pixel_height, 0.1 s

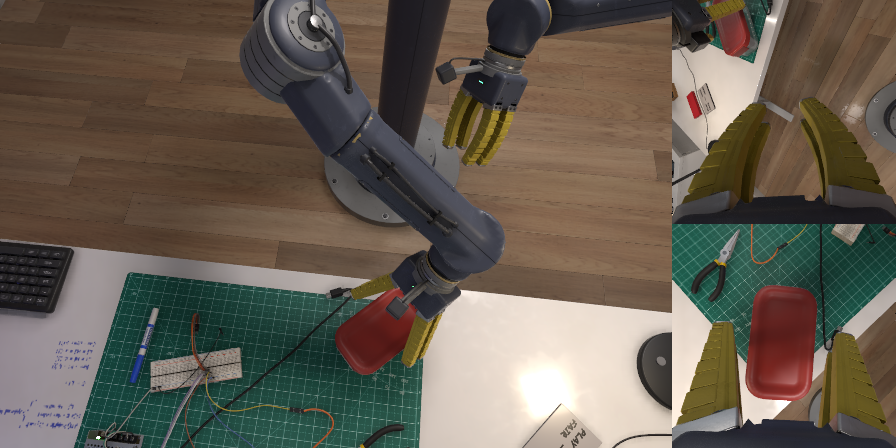R 64 793 143, -46 81 -35, -59 1 81, 110. L 213 706 432, -24 82 -53, -36 43 83, 41. Camera 882, -2 92 39, 100 2 0

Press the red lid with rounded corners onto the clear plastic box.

R386320123500500500500 L463152176500500500499
